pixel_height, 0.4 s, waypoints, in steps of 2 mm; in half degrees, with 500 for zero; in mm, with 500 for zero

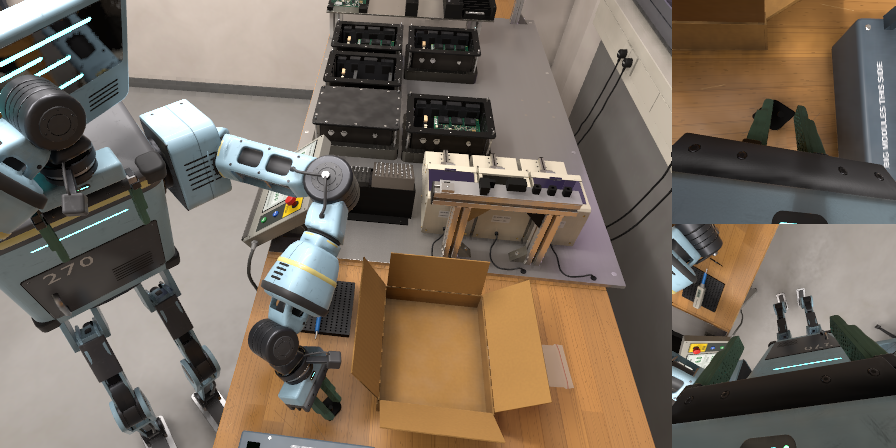R -339 538 487, 0 100 0, -79 0 -62, 110. L -6 959 408, 49 85 -19, -37 0 -93, 28. Camera 1851, 0 73 69, 100 0 0

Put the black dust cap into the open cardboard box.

R103232657 L330406442500500500498
